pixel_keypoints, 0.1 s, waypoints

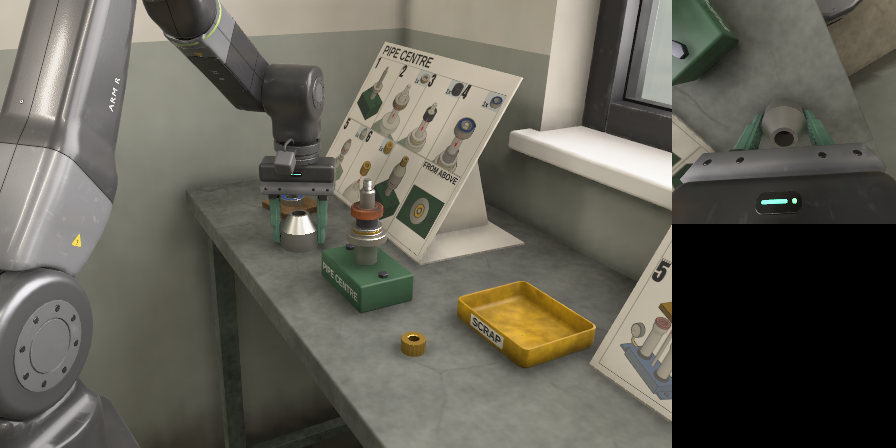R -58 16 1000, 0 92 39, -100 -2 5, 58. Base. Camera 425, 0 -92 -39

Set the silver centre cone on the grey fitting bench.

R461406501493516500432515501 B500500500
